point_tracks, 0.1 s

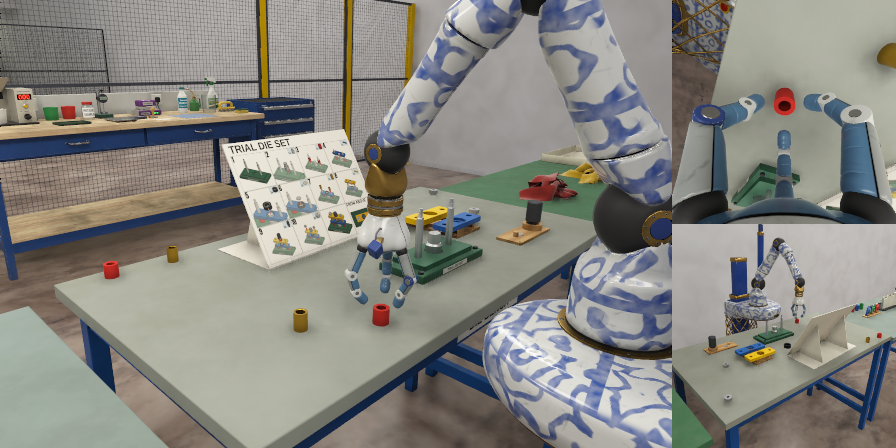R 81 122 898, 0 95 30, -72 -21 66, 52, tips 0 -34 147, 29 17 147, -30 17 147. Base. Camera 442, 1 -95 -30
0: (383.3, 227.7, 0.862)
1: (397.5, 298.9, 0.874)
2: (365.5, 286.6, 0.922)
3: (0.000, -0.034, 0.147)
4: (0.029, 0.017, 0.147)
5: (-0.030, 0.017, 0.147)
base: (0.000, 0.000, 0.000)

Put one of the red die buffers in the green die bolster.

0: (382.6, 233.7, 0.867)
1: (396.7, 304.4, 0.879)
2: (365.1, 292.0, 0.926)
3: (0.000, -0.033, 0.147)
5: (-0.029, 0.017, 0.147)
